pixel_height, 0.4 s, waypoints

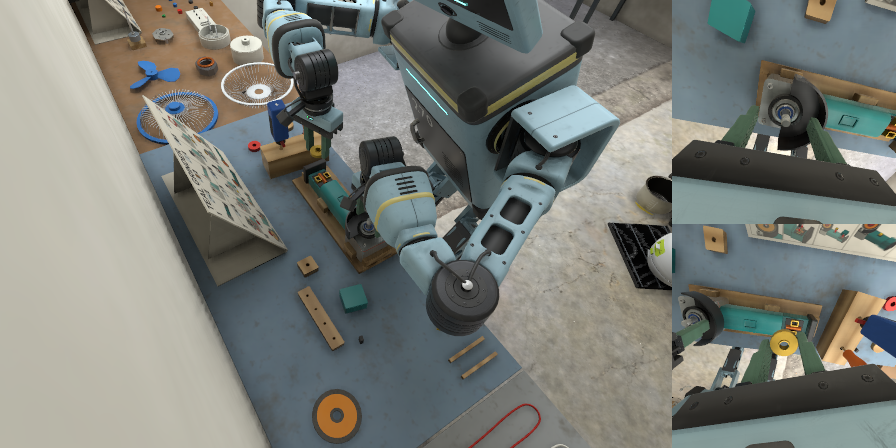R -26 658 706, 0 100 0, -80 0 60, 36. L 101 741 555, 0 100 0, -52 0 85, 68. Base. Camera 861, 2 81 59, 100 -3 0

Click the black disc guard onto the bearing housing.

R317147204500500500490 L368234147500488500507
